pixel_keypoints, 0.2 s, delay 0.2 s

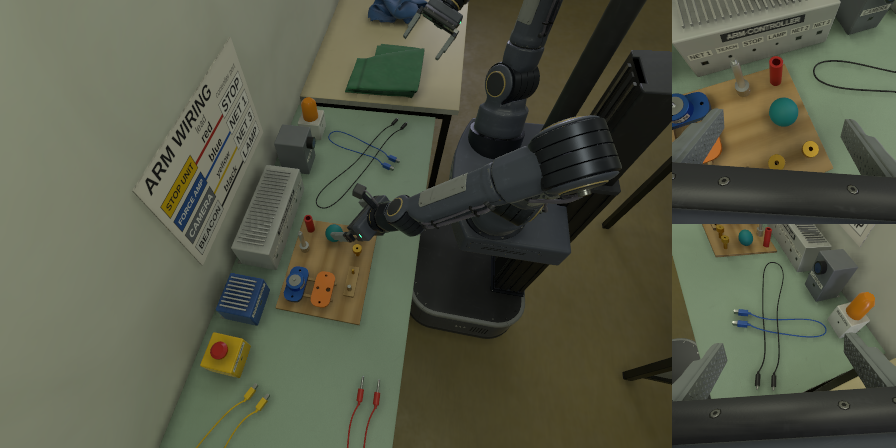R 267 -552 1120, -57 79 23, -80 -60 8, 110. L 36 -12 941, -49 2 87, 62 -70 37, 110. Base. Camera 982, -8 -52 -85

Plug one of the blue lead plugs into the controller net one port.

R597196519586265520556230534 L540489500 B500500500
